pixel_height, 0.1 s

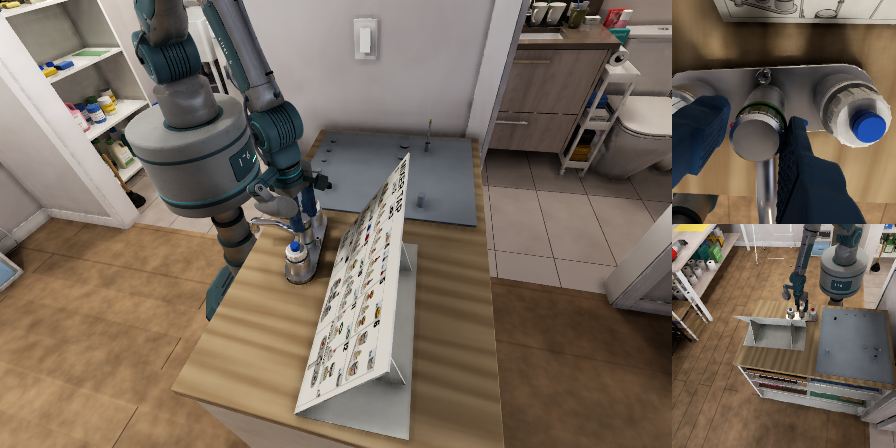R -129 520 531, 0 100 0, -47 0 -88, 40. Base. Camera 615, -6 70 71, 100 8 0

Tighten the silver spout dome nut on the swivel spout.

R298225096500485501507 B500500500
